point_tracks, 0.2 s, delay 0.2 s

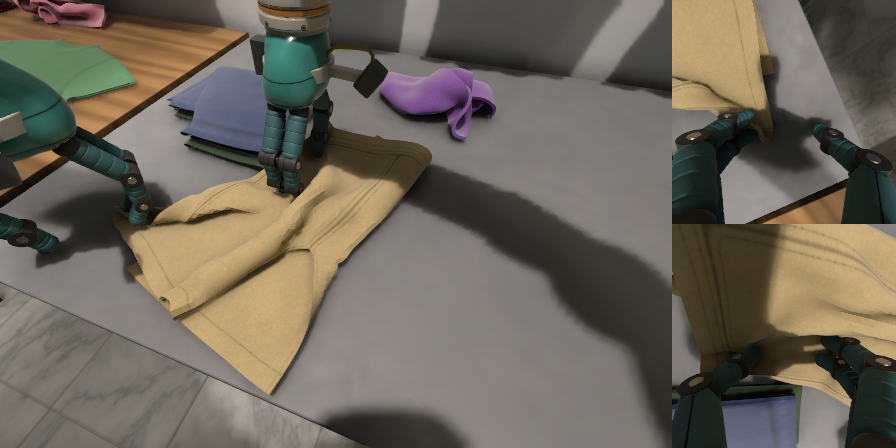R -37 -76 353, -2 63 78, -35 72 -60, 62, tips 0 -35 145, 12 47 146, -12 42 146. L -247 -2 281, -5 63 77, -82 42 -39, 60, tips 0 39 146, 12 -38 147, -12 -38 147. Base. Head 20 52. Camera 1027, 0 -62 -79
0: (298.0, 58.0, 0.260)
1: (318.4, 143.8, 0.377)
2: (291.4, 182.8, 0.328)
3: (0.000, -0.035, 0.145)
4: (0.012, 0.047, 0.146)
5: (-0.012, 0.042, 0.146)
10: (-24.5, 107.1, 0.189)
11: (39.0, 238.9, 0.266)
12: (132.4, 205.4, 0.297)
13: (0.000, 0.039, 0.146)
14: (0.012, -0.038, 0.147)
15: (-0.012, -0.038, 0.147)
base: (0.000, 0.000, 0.000)
head: (0.349, 0.907)

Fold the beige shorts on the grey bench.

0: (302.3, 69.5, 0.267)
1: (322.1, 148.8, 0.385)
2: (297.5, 187.5, 0.339)
3: (0.000, -0.037, 0.145)
4: (0.012, 0.037, 0.146)
5: (-0.012, 0.041, 0.146)
10: (-17.5, 110.7, 0.192)
11: (42.7, 239.9, 0.269)
12: (135.0, 206.6, 0.301)
14: (0.012, -0.039, 0.147)
head: (0.347, 0.907)
